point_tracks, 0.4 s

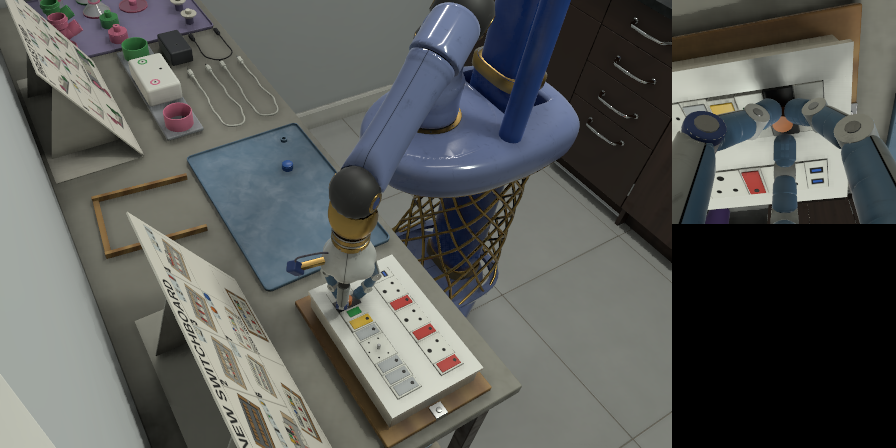R 15 124 1032, -5 67 74, 16 -73 67, 14, tips 0 -11 147, 8 5 148, -20 13 146. Base. Camera 927, 5 -67 -74
0: (348.2, 250.8, 0.943)
1: (342.3, 303.3, 1.021)
2: (345.3, 287.5, 1.043)
3: (0.000, -0.011, 0.147)
4: (0.008, 0.005, 0.148)
5: (-0.020, 0.013, 0.146)
base: (0.000, 0.000, 0.000)

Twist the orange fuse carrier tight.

0: (351.6, 250.4, 0.942)
1: (344.1, 310.9, 1.009)
2: (349.8, 279.6, 1.053)
3: (0.000, -0.028, 0.146)
4: (0.027, 0.017, 0.144)
5: (-0.030, 0.018, 0.146)
